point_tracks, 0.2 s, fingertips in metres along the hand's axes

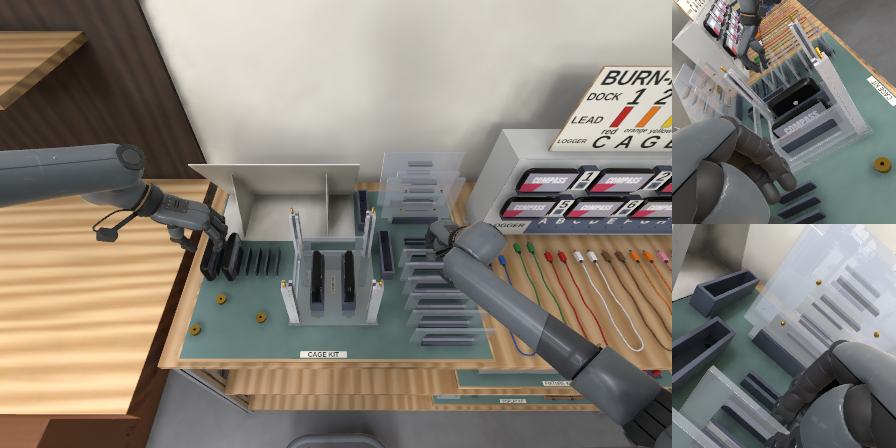R 255 70 817, 0 59 80, -8 -80 59, 1, tips 17 38 124, 24 55 125, 6 54 124, -13 52 122. L -290 47 681, 0 63 78, -99 13 -11, 33, tips 16 -22 124, 26 -72 125, 6 -71 125, -15 -72 121. Base. Head -1 52. Camera 775, 0 -62 -78
0: (444.7, 222.6, 0.720)
1: (432.7, 253.0, 0.810)
2: (430.6, 246.3, 0.823)
3 thumb: (0.017, 0.038, 0.124)
4 index: (0.024, 0.055, 0.125)
5 middle: (0.006, 0.054, 0.124)
6 ring: (-0.013, 0.052, 0.122)
10: (182.3, 207.8, 0.588)
11: (190.7, 246.0, 0.678)
12: (215.6, 242.6, 0.684)
13 thumb: (0.016, -0.022, 0.124)
14 index: (0.026, -0.072, 0.125)
15 middle: (0.006, -0.071, 0.125)
16 ring: (-0.015, -0.072, 0.121)
base: (0.000, 0.000, 0.000)
head: (-0.011, 0.900)

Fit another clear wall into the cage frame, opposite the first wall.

0: (445.5, 221.0, 0.715)
1: (433.3, 251.6, 0.806)
2: (431.2, 245.2, 0.818)
3 thumb: (0.019, 0.059, 0.116)
4 index: (0.023, 0.044, 0.120)
5 middle: (0.006, 0.051, 0.122)
6 ring: (-0.013, 0.048, 0.120)
10: (182.3, 207.8, 0.588)
11: (190.6, 246.0, 0.678)
12: (215.6, 242.5, 0.684)
15 middle: (0.006, -0.072, 0.125)
